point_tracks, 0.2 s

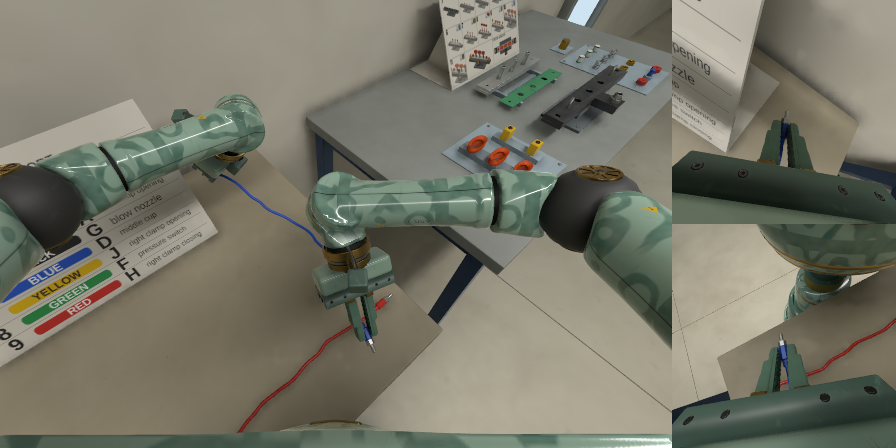R 47 167 495, 22 93 31, -92 30 -25, 11. L -271 -117 682, -53 23 81, 43 -75 49, 11. Base. Head 0 53. Camera 580, 0 -60 -80
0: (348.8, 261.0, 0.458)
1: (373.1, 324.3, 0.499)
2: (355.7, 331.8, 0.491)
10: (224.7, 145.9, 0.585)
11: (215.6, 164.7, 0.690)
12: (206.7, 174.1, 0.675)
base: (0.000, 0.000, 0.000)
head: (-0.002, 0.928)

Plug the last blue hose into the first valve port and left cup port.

0: (341.7, 249.5, 0.428)
1: (359.8, 314.4, 0.480)
2: (348.1, 319.3, 0.475)
10: (216.7, 123.3, 0.537)
11: (213.3, 152.7, 0.645)
12: (207.3, 159.2, 0.635)
